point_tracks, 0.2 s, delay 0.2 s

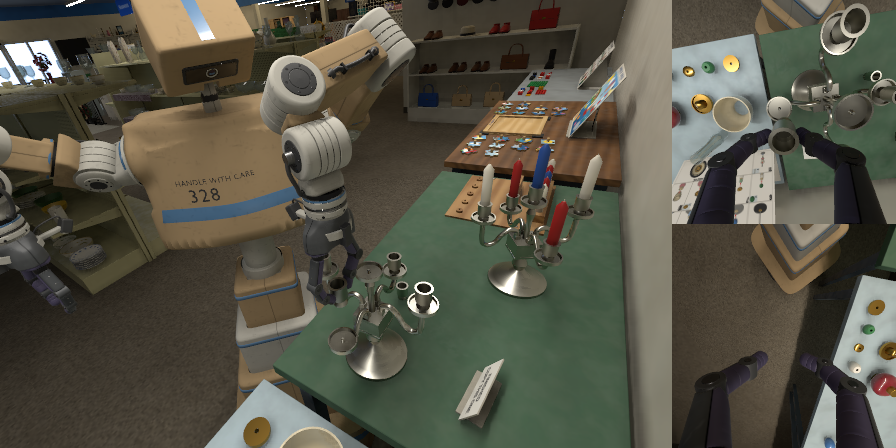R -509 146 600, 13 84 52, 88 14 -44, 36, tips 0 -27 146, 0 26 146. L 5 105 524, 12 84 53, 65 -47 60, 23, tips 0 20 145, 0 -20 146. Base. Camera 637, -12 -84 -53
0: (18.9, 249.9, 0.537)
1: (52.6, 298.0, 0.612)
2: (68.0, 305.6, 0.587)
3: (0.000, -0.027, 0.146)
4: (0.000, 0.026, 0.146)
10: (327.9, 225.8, 0.460)
11: (346.2, 280.2, 0.537)
12: (329.0, 295.9, 0.511)
13: (0.000, 0.020, 0.145)
14: (0.000, -0.020, 0.146)
base: (0.000, 0.000, 0.000)

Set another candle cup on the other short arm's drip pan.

0: (19.3, 249.7, 0.537)
1: (53.0, 297.8, 0.612)
2: (68.5, 305.4, 0.587)
4: (0.000, 0.027, 0.146)
10: (327.5, 259.9, 0.483)
11: (341.8, 310.0, 0.555)
12: (332.4, 321.4, 0.537)
13: (0.000, 0.004, 0.139)
14: (0.000, 0.006, 0.135)
